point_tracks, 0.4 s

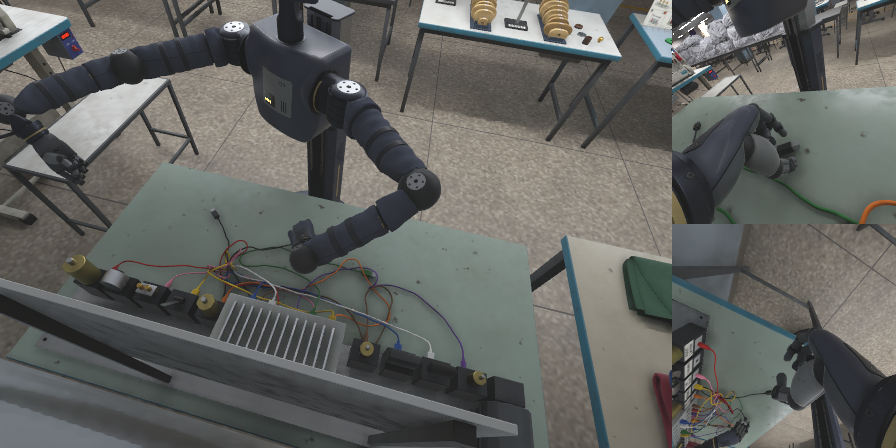R -716 -127 904, 83 56 8, -36 40 84, 10, tips 18 29 107, 18 65 108, 6 43 74, -10 41 66, -22 40 59. L -66 46 985, 18 30 94, 37 86 -35, 22, tips 14 -20 125, 15 -72 125, 6 -43 74, -10 -40 66, -21 -39 60. Base. Camera 862, 5 -57 -82
0: (43.8, 153.7, 0.894)
1: (80.2, 175.2, 0.891)
2: (83.5, 180.9, 0.917)
3: (0.018, 0.029, 0.107)
4: (0.018, 0.065, 0.108)
5: (0.006, 0.043, 0.074)
6: (-0.010, 0.041, 0.066)
7: (-0.022, 0.040, 0.059)
10: (303.1, 226.5, 0.873)
11: (316.1, 243.9, 0.978)
12: (311.4, 231.8, 0.992)
13: (0.014, -0.020, 0.125)
14: (0.015, -0.072, 0.125)
15: (0.006, -0.043, 0.074)
16: (-0.010, -0.040, 0.066)
17: (-0.021, -0.039, 0.060)
base: (0.000, 0.000, 0.000)

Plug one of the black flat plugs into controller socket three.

0: (43.8, 153.7, 0.895)
1: (80.2, 175.3, 0.891)
2: (83.6, 180.9, 0.917)
3: (0.017, 0.028, 0.106)
4: (0.018, 0.066, 0.108)
5: (0.006, 0.044, 0.074)
10: (299.5, 224.2, 0.875)
11: (314.4, 245.0, 0.973)
12: (310.1, 233.6, 0.992)
13: (0.014, -0.021, 0.125)
14: (0.016, -0.072, 0.125)
15: (0.006, -0.044, 0.074)
